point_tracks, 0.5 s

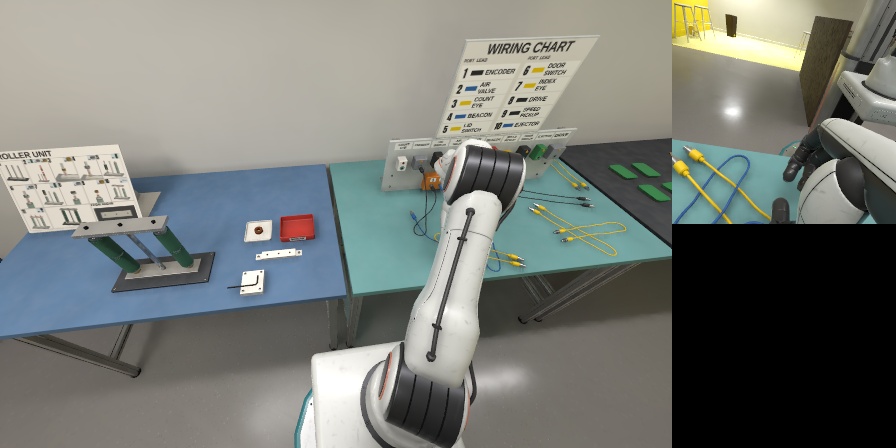R 461 79 860, 36 65 67, -15 75 -64, 12, tips 24 43 155, 25 91 157, 9 61 105, -14 57 94, -30 56 84. Base. Head -8 49. Camera 1594, 0 -66 -75
0: (466.5, 223.6, 0.780)
1: (465.9, 242.1, 0.870)
2: (467.6, 249.4, 0.850)
3: (0.024, 0.043, 0.155)
4: (0.025, 0.091, 0.157)
5: (0.009, 0.061, 0.105)
6: (-0.014, 0.057, 0.094)
7: (-0.030, 0.056, 0.084)
base: (0.000, 0.000, 0.000)
head: (-0.135, 0.849)

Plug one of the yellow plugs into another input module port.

0: (469.5, 230.6, 0.771)
1: (470.7, 252.0, 0.851)
2: (470.1, 259.1, 0.832)
4: (0.024, 0.090, 0.156)
5: (0.009, 0.062, 0.105)
head: (-0.133, 0.849)
